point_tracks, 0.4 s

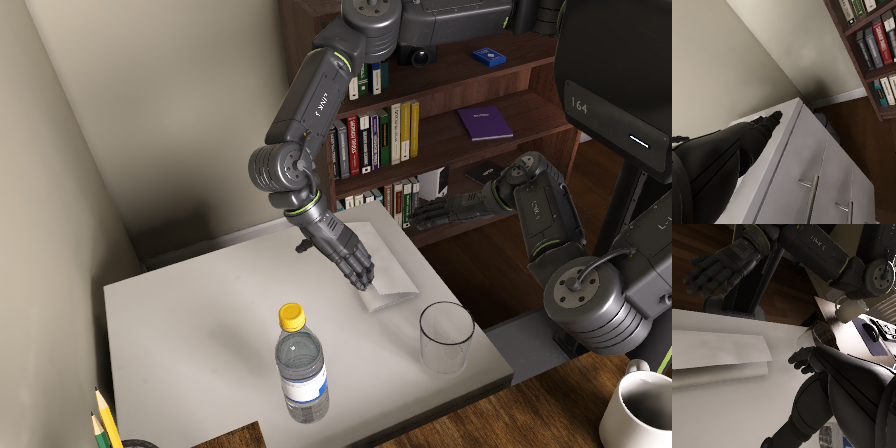R -3 66 863, -11 67 73, 91 36 -19, 81, tips 13 -22 97, 18 98 98, 3 99 100, -11 99 97, -24 96 80. L 229 16 1026, -7 72 69, 94 28 -20, 25, tips 47 -87 62, 22 -121 81, 4 -129 85, -15 -122 82, -34 -103 71. Camera 1419, -7 -75 -65
0: (341.4, 212.6, 0.775)
1: (304.8, 252.1, 0.873)
2: (361.5, 275.2, 0.853)
3: (0.013, -0.022, 0.097)
4: (0.018, 0.098, 0.098)
5: (0.003, 0.099, 0.100)
6: (-0.011, 0.099, 0.097)
7: (-0.024, 0.096, 0.080)
10: (469.1, 183.3, 0.943)
11: (465.3, 234.5, 1.022)
12: (442.4, 227.8, 1.031)
13: (0.047, -0.087, 0.062)
14: (0.022, -0.121, 0.081)
15: (0.004, -0.129, 0.085)
16: (-0.015, -0.122, 0.082)
17: (-0.034, -0.103, 0.071)

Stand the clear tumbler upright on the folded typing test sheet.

0: (376.5, 226.3, 0.712)
1: (361.2, 259.4, 0.830)
2: (408.4, 296.9, 0.773)
3: (0.013, -0.018, 0.099)
4: (0.018, 0.098, 0.099)
5: (0.003, 0.099, 0.101)
6: (-0.011, 0.099, 0.096)
7: (-0.024, 0.096, 0.079)
10: (508.0, 199.0, 0.889)
11: (506.2, 252.7, 0.964)
12: (481.4, 246.9, 0.975)
13: (0.046, -0.087, 0.062)
14: (0.022, -0.120, 0.081)
17: (-0.034, -0.103, 0.072)
